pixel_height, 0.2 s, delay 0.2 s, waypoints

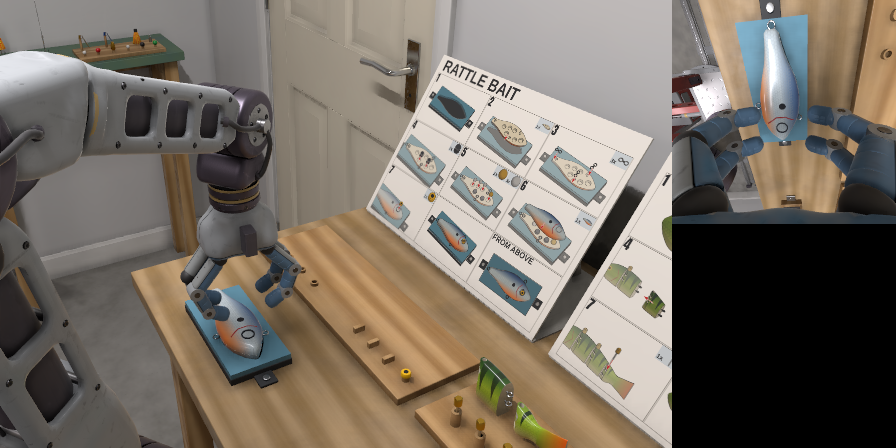R -119 523 693, 0 100 -1, 90 1 44, 46, tips 18 -30 132, 18 32 132, -18 31 132, -18 -31 132. Camera 589, 0 50 86, 100 0 0

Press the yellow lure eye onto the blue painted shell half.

R305310076509497504479t500512499i500489499m500489499r500511499
